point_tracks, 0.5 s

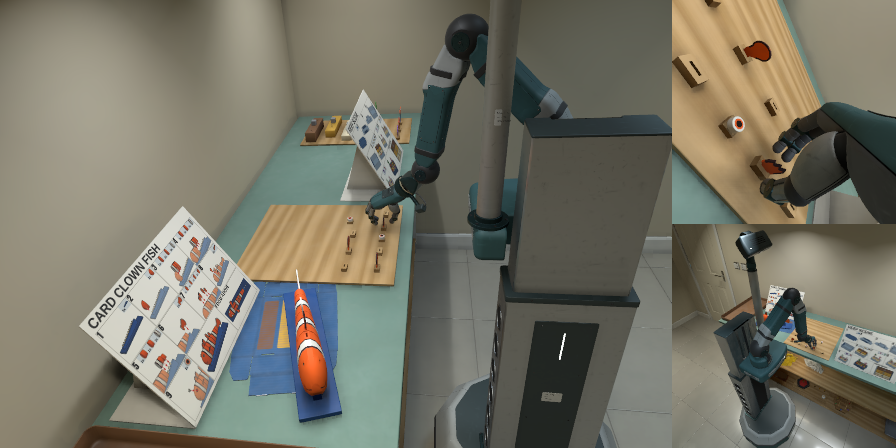R 145 -13 1483, 9 61 79, -99 -4 14, 32, tips 15 23 125, 24 71 126, 7 70 126. Base. Camera 1637, -9 -85 -52
0: (382.4, 193.0, 1.388)
1: (391.3, 219.1, 1.479)
2: (374.1, 218.5, 1.486)
3: (0.015, 0.023, 0.125)
4: (0.024, 0.071, 0.126)
5: (0.007, 0.070, 0.126)
base: (0.000, 0.000, 0.000)

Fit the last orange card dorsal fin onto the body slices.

0: (382.3, 193.5, 1.388)
1: (388.6, 219.5, 1.481)
2: (376.7, 219.0, 1.486)
3: (0.015, 0.030, 0.124)
4: (0.024, 0.061, 0.126)
5: (0.007, 0.060, 0.126)
